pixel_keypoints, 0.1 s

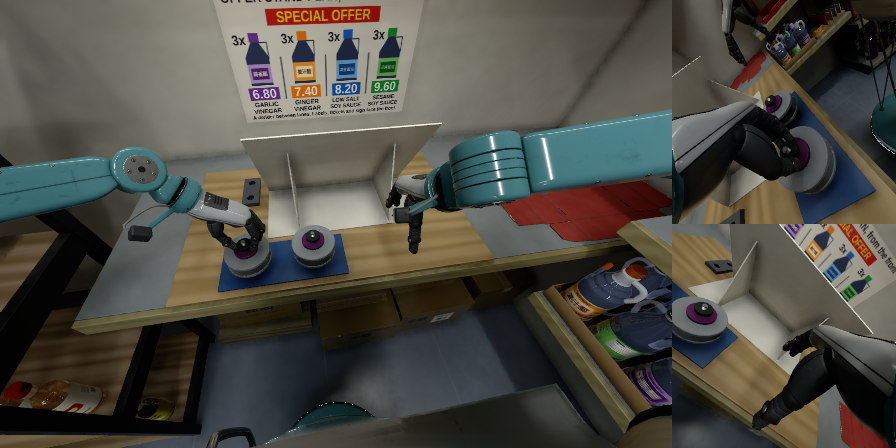R 129 -2 472, 0 66 75, -16 -74 65, 96, tips 15 -12 123, 24 105 125, 6 106 125. L -200 42 527, 0 66 75, -98 16 -13, 23, tips 15 -27 124, 24 -65 126, 6 -66 125. Base. Camera 528, 0 -66 -75

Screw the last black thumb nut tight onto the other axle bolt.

R581422500t500500501i500500500m500500500 L388468500401527507414528493t500481494i498511497m500508497 B500500500
